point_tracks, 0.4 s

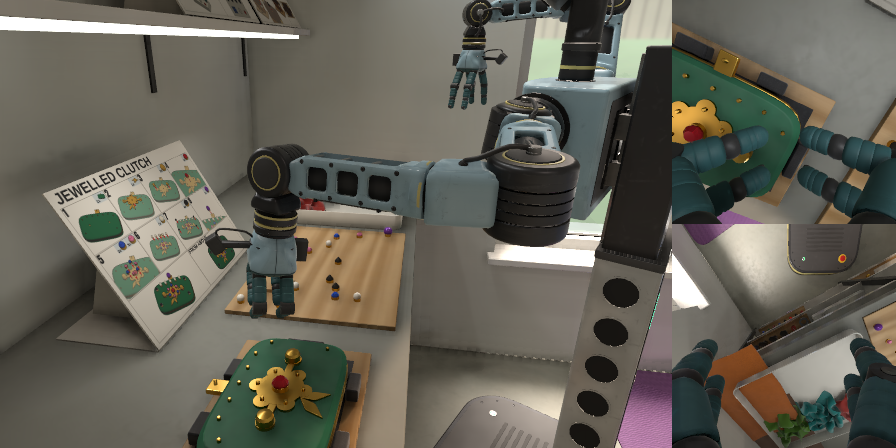R 362 -335 1273, 0 93 36, -62 28 -73, 112, tips 19 -66 131, 19 66 131, -19 66 131, -19 -66 131. L -104 135 686, -14 94 32, -25 -34 91, 22, tips 19 19 109, 19 -19 109, -19 -19 109, -19 19 109. Base. Camera 476, 0 -93 -36
0: (471.8, 54.0, 1.229)
1: (476.8, 98.5, 1.321)
2: (456.7, 102.9, 1.225)
3: (0.019, -0.066, 0.131)
4: (0.019, 0.066, 0.131)
5: (-0.019, 0.066, 0.131)
6: (-0.019, -0.066, 0.131)
10: (272.5, 239.3, 0.648)
11: (263.2, 307.4, 0.705)
12: (266.2, 322.2, 0.667)
13: (0.019, 0.019, 0.109)
14: (0.019, -0.019, 0.109)
15: (-0.019, -0.019, 0.109)
16: (-0.019, 0.019, 0.109)
base: (0.000, 0.000, 0.000)

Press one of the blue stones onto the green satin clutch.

0: (471.7, 54.0, 1.230)
1: (476.7, 98.6, 1.321)
2: (456.7, 102.9, 1.225)
10: (273.1, 214.8, 0.750)
11: (266.5, 275.1, 0.810)
12: (266.2, 286.7, 0.772)
